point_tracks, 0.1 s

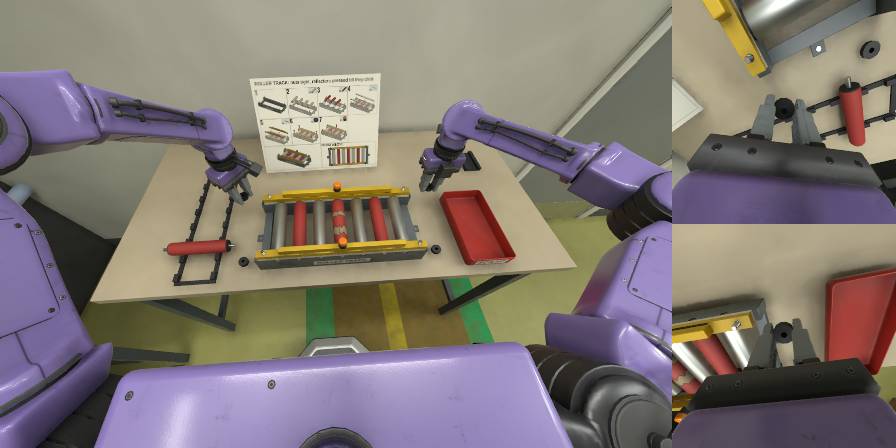R 276 -113 668, 0 54 84, 100 -6 4, 25. L -269 -81 647, 0 54 84, -52 72 -46, 27. Base. Head -4 57. Camera 612, 0 -54 -84
0: (444.2, 152.5, 0.567)
1: (420.1, 185.3, 0.667)
2: (434.9, 184.5, 0.669)
10: (224.9, 162.9, 0.546)
11: (236.2, 200.3, 0.636)
12: (247.7, 189.6, 0.658)
base: (0.000, 0.000, 0.000)
head: (-0.065, 1.000)

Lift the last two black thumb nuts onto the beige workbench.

0: (441.6, 164.9, 0.602)
1: (422.9, 193.3, 0.704)
2: (429.5, 194.5, 0.701)
10: (227.7, 175.7, 0.581)
11: (240.2, 205.3, 0.679)
12: (246.8, 202.8, 0.684)
